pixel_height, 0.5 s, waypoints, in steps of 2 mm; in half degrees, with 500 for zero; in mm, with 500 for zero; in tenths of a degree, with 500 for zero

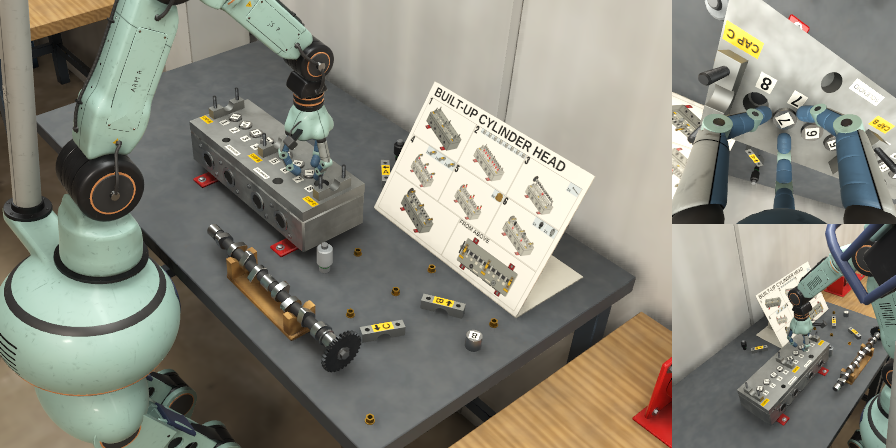R -42 1023 1463, 0 100 0, -62 0 79, 34, tips 0 -25 146, 22 13 146, -21 13 147. Base. Camera 1988, 1 62 78, 100 -1 0

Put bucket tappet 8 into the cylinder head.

R328153510500507500512t500494500i505503500m495503500
